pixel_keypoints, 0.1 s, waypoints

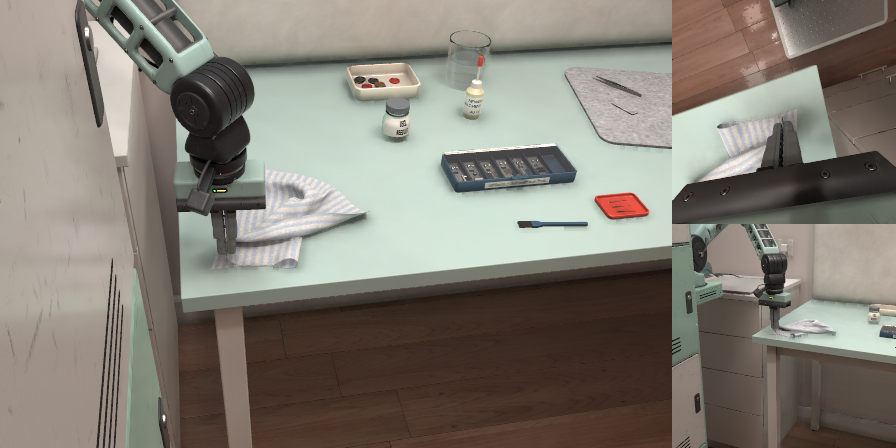R -149 26 950, -3 78 63, -100 3 -9, 2. Camera 1407, 3 -78 -63

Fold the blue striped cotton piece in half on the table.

R383420500399528500380529500
